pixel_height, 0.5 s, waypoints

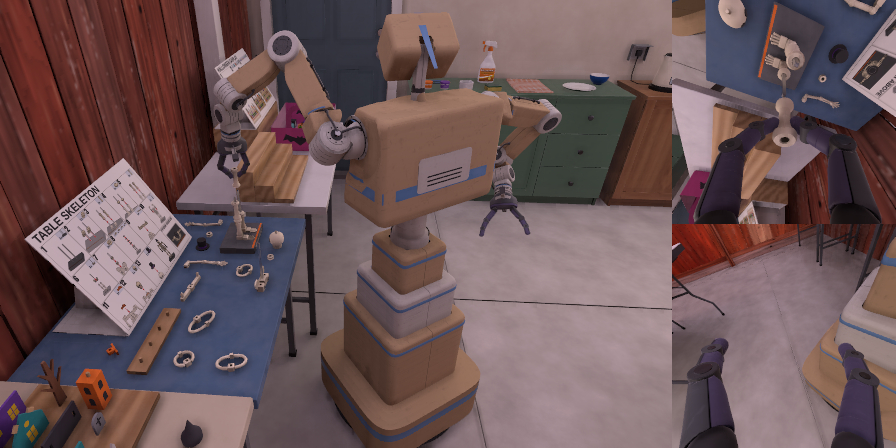R 575 827 1282, -16 51 -85, -91 26 33, 126, tips 0 -74 146, 0 74 147. L -341 632 1346, -8 97 24, -94 1 -35, 9, tips 0 14 145, 0 -12 146. Base. Camera 881, 0 53 85, 100 1 0

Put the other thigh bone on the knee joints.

Ri500500500 L235176239500500500491t500489495i500518492 B500500500
